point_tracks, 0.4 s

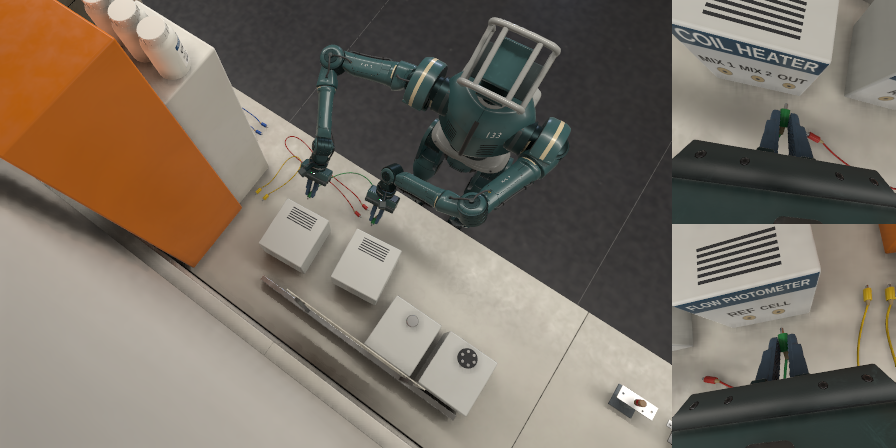R -95 -117 1729, -23 72 65, -88 -45 18, 12. L 141 -19 1689, -23 72 65, -88 -45 18, 13. Base. Camera 1711, -5 -29 -96
0: (316.3, 166.1, 1.650)
1: (313.4, 193.6, 1.726)
2: (306.0, 189.9, 1.732)
10: (383.4, 192.8, 1.611)
11: (369.6, 215.9, 1.692)
12: (377.6, 219.8, 1.686)
base: (0.000, 0.000, 0.000)

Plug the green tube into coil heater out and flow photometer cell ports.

0: (314.2, 175.8, 1.682)
1: (310.0, 201.8, 1.758)
2: (305.4, 199.4, 1.762)
10: (380.0, 201.9, 1.642)
11: (368.0, 224.8, 1.722)
12: (372.7, 227.2, 1.719)
